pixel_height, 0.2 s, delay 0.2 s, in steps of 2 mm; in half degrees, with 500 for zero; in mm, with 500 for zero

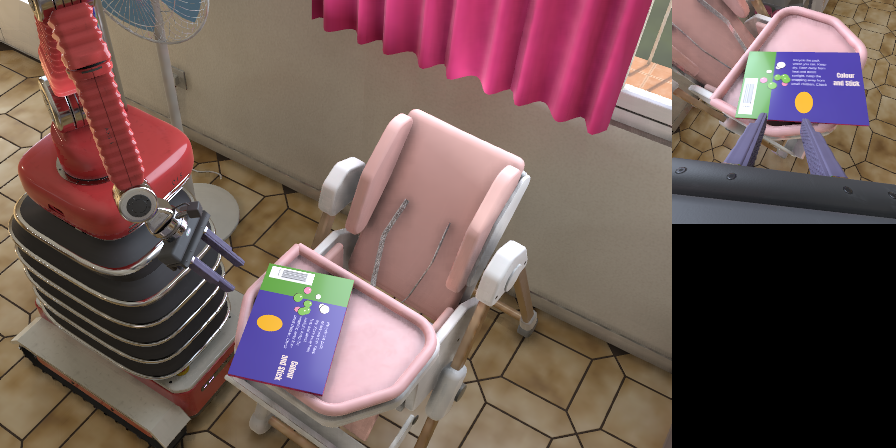R -209 1291 1009, 60 80 -4, -26 15 -95, 52. Camera 2092, 1 75 67, 100 -1 0

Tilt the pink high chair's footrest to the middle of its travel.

R197305373497509499500
